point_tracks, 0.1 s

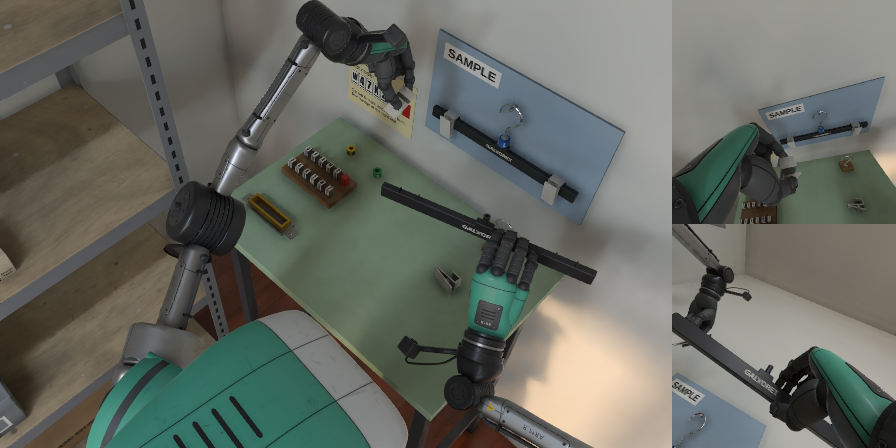R 246 27 976, 40 -74 54, -9 -63 -77, 18, tips 15 24 125, 21 58 125, 4 57 125, -13 55 121, -27 54 109. L 109 -214 1092, 32 68 67, -51 71 -48, 15, tips 15 -26 124, 15 -67 125, 6 -45 62, -10 -43 56, -22 -42 51. Base. Camera 1144, 0 -61 -79
0: (478.5, 306.7, 0.911)
1: (500.3, 248.9, 0.991)
2: (502.9, 233.3, 0.962)
3: (0.015, 0.024, 0.125)
4: (0.021, 0.058, 0.125)
5: (0.004, 0.057, 0.125)
6: (-0.013, 0.055, 0.121)
7: (-0.027, 0.054, 0.109)
10: (381.6, 29.7, 1.012)
11: (396.4, 99.6, 1.084)
12: (406.1, 86.6, 1.100)
13: (0.015, -0.026, 0.124)
14: (0.015, -0.067, 0.125)
15: (0.006, -0.045, 0.062)
16: (-0.010, -0.043, 0.056)
17: (-0.022, -0.042, 0.051)
base: (0.000, 0.000, 0.000)

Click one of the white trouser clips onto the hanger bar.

0: (478.3, 306.4, 0.911)
1: (500.7, 245.6, 0.985)
2: (502.2, 236.2, 0.967)
3: (0.017, 0.052, 0.116)
4: (0.020, 0.044, 0.119)
5: (0.005, 0.049, 0.122)
6: (-0.012, 0.051, 0.120)
10: (369.0, 38.4, 0.987)
11: (398.7, 106.3, 1.049)
12: (404.4, 98.3, 1.058)
13: (0.016, -0.039, 0.121)
14: (0.018, -0.053, 0.122)
16: (-0.010, -0.043, 0.055)
17: (-0.021, -0.042, 0.051)
